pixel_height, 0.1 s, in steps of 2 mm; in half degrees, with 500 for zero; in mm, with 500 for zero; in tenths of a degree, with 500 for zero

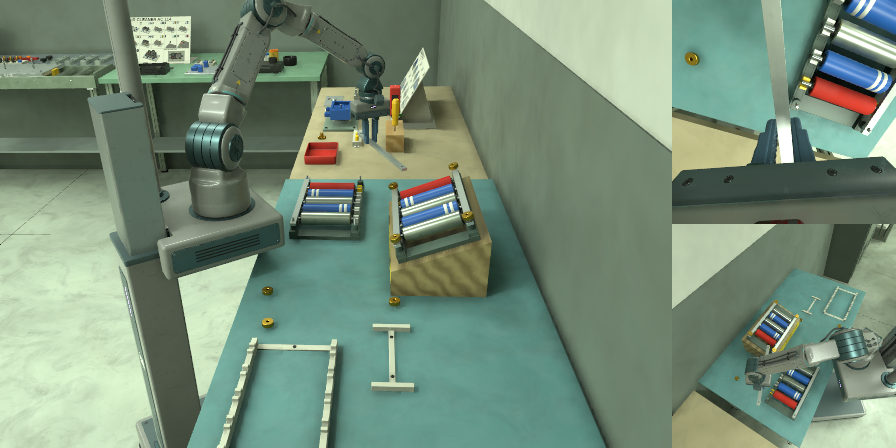R 88 600 1729, 0 100 1, -94 0 -34, 15. Base. Camera 1637, -1 46 89, 100 3 0

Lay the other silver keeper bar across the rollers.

R362144515499523500485 B500500500
